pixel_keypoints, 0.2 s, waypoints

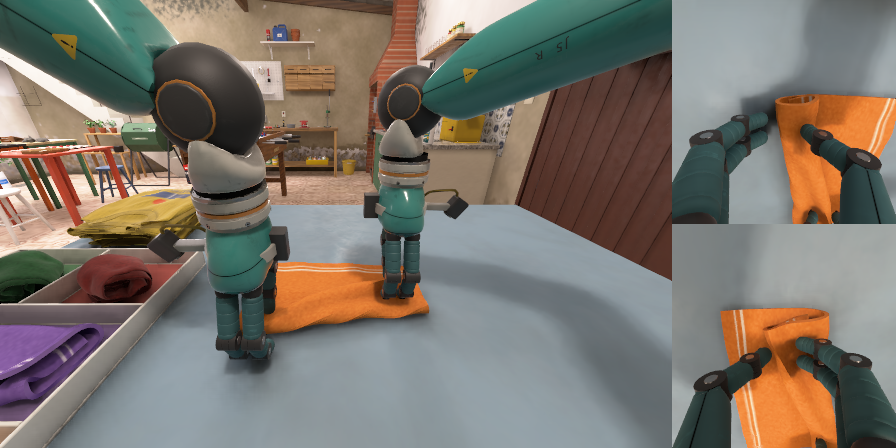R 83 83 359, 0 92 40, -1 40 -92, 27, tips 0 -23 146, 12 22 147, -12 22 146. L -88 119 289, -1 85 52, 1 -52 85, 35, tips 0 27 145, 12 -26 146, -12 -26 146. Base. Head 0 24. Camera 250, 0 -91 -41

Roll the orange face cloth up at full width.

R562458509551563493557588503t500505500i500496500m500497500 L407524501432619494421674508t500499500i500500500m500500500 B500500500
